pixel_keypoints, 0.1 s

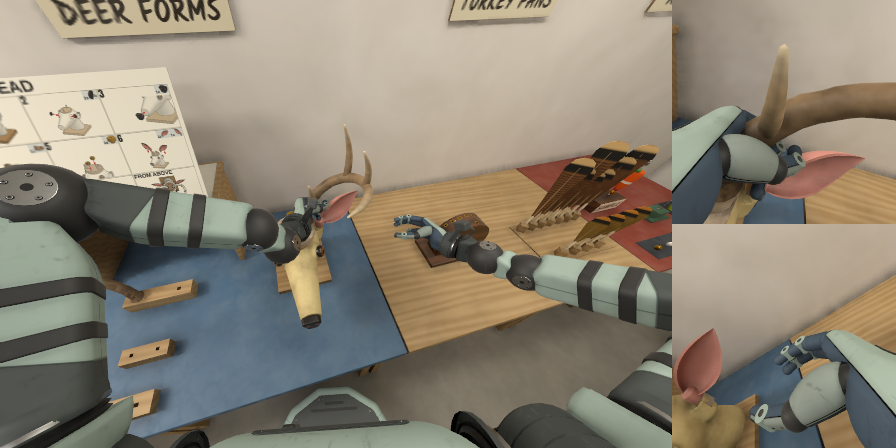R 167 11 598, -97 3 26, 20 -56 81, 46, tips 13 10 105, 20 69 106, 5 68 106, -8 34 56. L -28 -49 587, 74 -16 65, 62 52 -59, 0, tips 21 -42 97, 17 -31 64, 3 -26 58, -11 -21 70. Base. Head -3 48. Camera 670, 0 -66 -75

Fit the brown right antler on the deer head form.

R610503500t500500500i500500500m500500500r500500500 L448479501491474500486468500t500503501i500500502m500498503r500498504 B500500500
